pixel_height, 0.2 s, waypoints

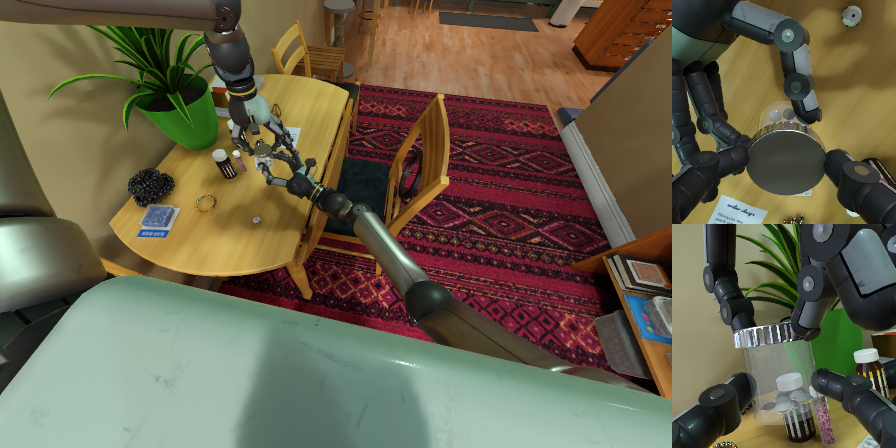R -193 465 489, -84 -30 46, 43 16 89, 34, tips 0 -26 144, 23 77 145, 0 25 146, -23 78 145. L -200 420 494, 0 100 0, -96 0 -27, 45, tips 0 34 145, 23 -78 145, 0 -29 146, -23 -79 145. Camera 606, 0 86 51, 100 0 0

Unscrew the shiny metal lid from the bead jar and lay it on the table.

R268161142501499501486t500530487i500500500m500451469r500500500 L261147185501467500486t500486497i500499499m500524492r500500500
